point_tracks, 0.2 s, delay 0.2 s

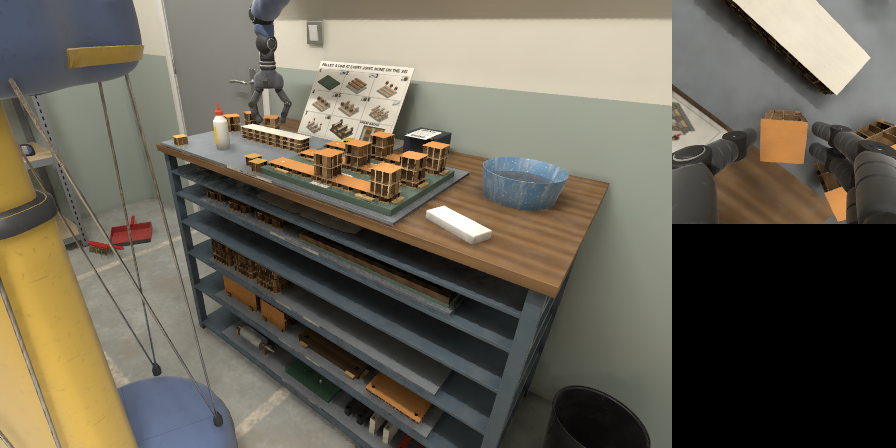R -255 -417 1486, -2 89 46, -100 -3 2, 70, tips 0 -47 177, 15 46 178, -15 45 178. Base. Camera 1267, 1 -89 -46
0: (268.0, 84.5, 1.431)
1: (281.4, 117.1, 1.485)
2: (258.5, 116.5, 1.487)
3: (0.000, -0.047, 0.177)
4: (0.015, 0.046, 0.178)
5: (-0.015, 0.045, 0.178)
base: (0.000, 0.000, 0.000)

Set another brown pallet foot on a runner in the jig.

0: (268.3, 84.7, 1.432)
1: (279.8, 117.1, 1.486)
2: (260.7, 116.7, 1.488)
3: (0.000, -0.040, 0.177)
4: (0.015, 0.039, 0.178)
5: (-0.015, 0.039, 0.178)
